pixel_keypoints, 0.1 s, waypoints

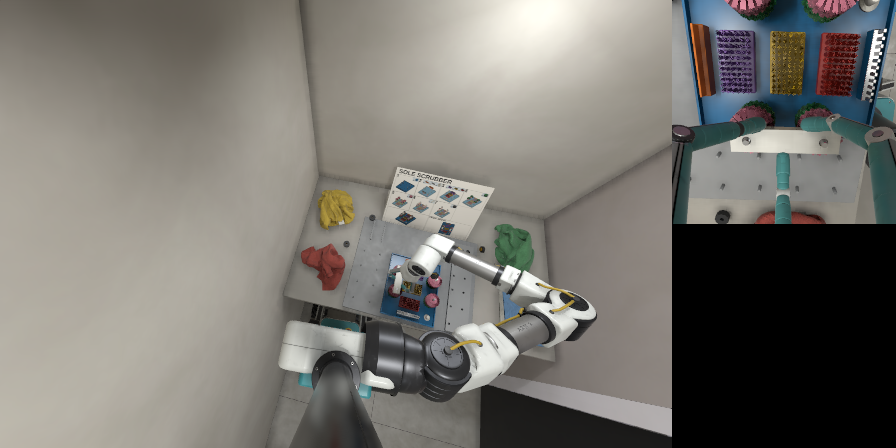R 270 232 1123, -4 38 92, -69 65 -30, 41, tips 0 -29 200, 24 14 200, -21 11 201. Base. Camera 2031, -1 -40 -92

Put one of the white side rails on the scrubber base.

R571573505566575503559587507t500502500i499500500m504497499 B500499500
